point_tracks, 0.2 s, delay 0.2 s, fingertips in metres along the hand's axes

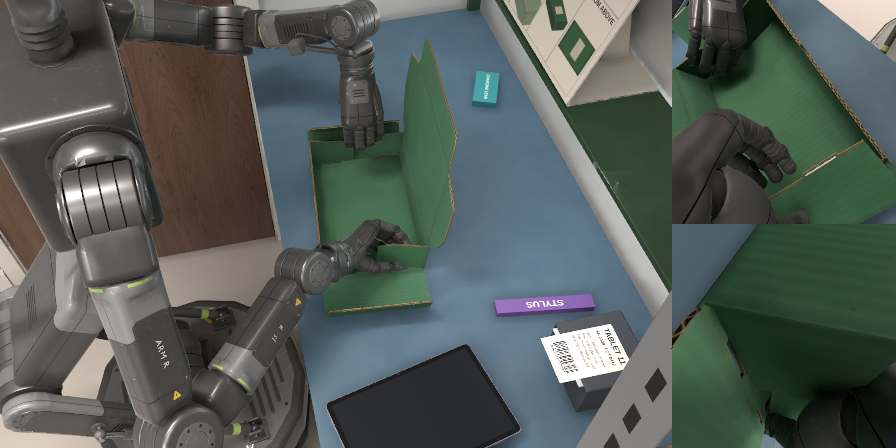R 109 65 1242, 84 35 42, 4 -80 60, 0, tips 16 38 123, 22 50 124, 5 51 125, -13 51 121, -28 53 109. L 29 -176 1334, 1 35 94, -11 -93 35, 32, tips 15 -20 123, 21 -68 126, 4 -68 125, -12 -68 121, -27 -71 109. Base. Camera 1036, -4 -62 -78
0: (339.9, 236.4, 1.192)
1: (396.5, 264.2, 1.236)
2: (396.4, 254.9, 1.248)
3 thumb: (0.016, 0.038, 0.123)
4 index: (0.022, 0.050, 0.124)
5 middle: (0.005, 0.051, 0.125)
6 ring: (-0.013, 0.051, 0.121)
7 little: (-0.028, 0.053, 0.109)
10: (350.9, 98.4, 1.222)
11: (348.7, 118.7, 1.343)
12: (351.9, 142.9, 1.325)
13 thumb: (0.015, -0.020, 0.123)
14 index: (0.021, -0.068, 0.126)
15 middle: (0.004, -0.068, 0.125)
16 ring: (-0.012, -0.068, 0.121)
17 little: (-0.027, -0.071, 0.109)
base: (0.000, 0.000, 0.000)

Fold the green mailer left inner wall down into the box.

0: (341.1, 239.9, 1.197)
1: (397.6, 267.8, 1.240)
2: (397.5, 258.4, 1.252)
3 thumb: (0.020, 0.067, 0.108)
4 index: (0.019, 0.033, 0.115)
5 middle: (0.005, 0.043, 0.121)
6 ring: (-0.012, 0.047, 0.119)
7 little: (-0.027, 0.053, 0.109)
10: (342.8, 40.9, 1.251)
11: (343.4, 83.5, 1.361)
12: (346.3, 100.6, 1.331)
13 thumb: (0.015, -0.024, 0.125)
14 index: (0.021, -0.067, 0.126)
15 middle: (0.004, -0.068, 0.126)
